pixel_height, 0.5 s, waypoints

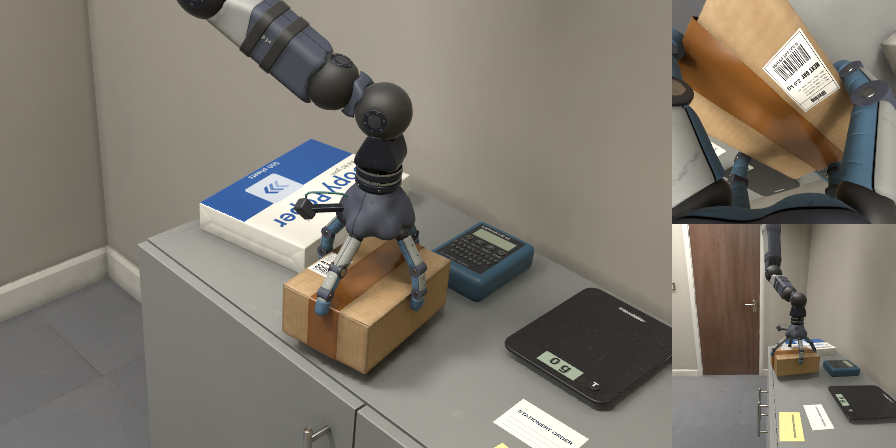R 84 768 1109, 0 100 0, 60 0 80, 150, tips 0 -109 130, 75 -1 147, 0 104 135, -74 -1 148. Base. Camera 858, 2 52 85, 100 -5 0

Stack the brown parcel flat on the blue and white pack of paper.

R373259122500500500500t500526513i445501495m501456515r554501494
